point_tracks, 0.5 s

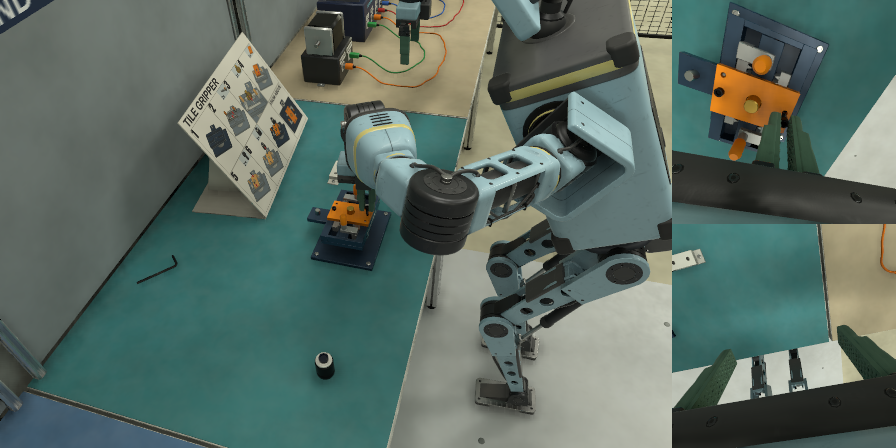R 181 -432 1301, 7 71 70, 30 -69 66, 110. L 66 -41 1130, 5 71 70, 98 9 -16, 9. Base. Camera 880, -7 -71 -70
0: (410.4, -3.0, 1.217)
1: (403.4, 59.3, 1.258)
2: (414.2, 34.2, 1.344)
10: (365.2, 158.3, 1.046)
11: (372.8, 204.0, 1.128)
12: (359.3, 202.9, 1.133)
base: (0.000, 0.000, 0.000)

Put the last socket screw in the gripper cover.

0: (410.3, -3.2, 1.217)
1: (403.3, 59.2, 1.258)
2: (414.2, 34.1, 1.344)
10: (365.5, 161.0, 1.052)
11: (370.9, 206.1, 1.134)
12: (361.5, 205.3, 1.138)
